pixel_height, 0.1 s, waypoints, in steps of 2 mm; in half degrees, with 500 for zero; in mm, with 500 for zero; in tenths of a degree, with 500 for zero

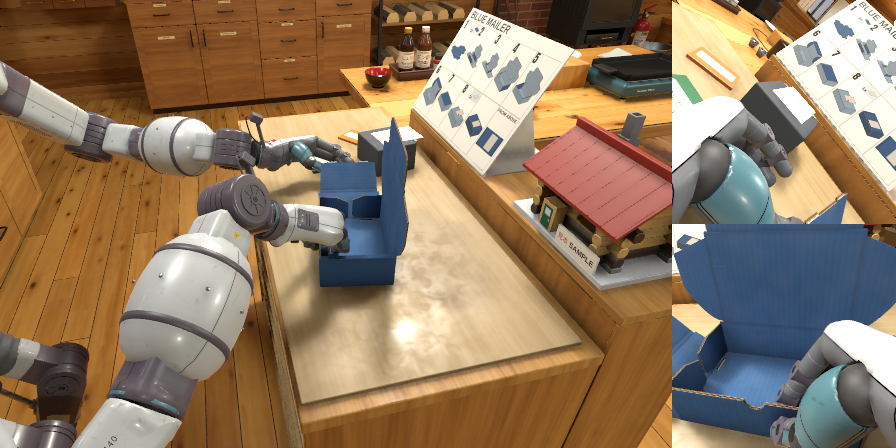R -34 558 737, 1 84 55, 100 0 -2, 0, tips 21 48 152, 29 65 154, 6 66 154. L 7 540 1005, 87 29 -40, -39 -11 -91, 44, tips 21 -26 153, 30 -90 154, 6 -90 154. Base. Camera 1388, 0 57 82, 100 1 0

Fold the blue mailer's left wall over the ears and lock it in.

R319244413500500501500t502525489i500485493m500491495 L339165430500500501501t501500499 B500500500
